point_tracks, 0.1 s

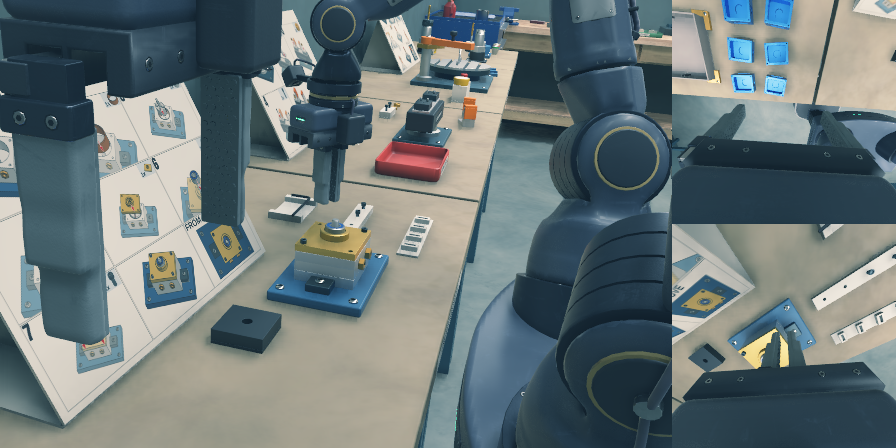R -12 -42 928, -7 94 35, 70 -20 69, 10. L -73 8 291, -7 93 36, 27 -33 90, 110. Base. Camera 402, 7 -93 -36
0: (332.0, 103.7, 0.887)
1: (318.1, 194.0, 0.918)
2: (333.8, 190.2, 0.938)
10: (153.2, -65.0, 0.247)
11: (226.0, 195.6, 0.349)
12: (65.4, 310.4, 0.232)
base: (0.000, 0.000, 0.000)

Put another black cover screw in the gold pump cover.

0: (341.3, 106.5, 0.923)
1: (328.8, 193.6, 0.954)
2: (341.1, 189.0, 0.977)
10: (153.8, -63.9, 0.247)
11: (226.0, 196.3, 0.349)
12: (65.6, 311.1, 0.232)
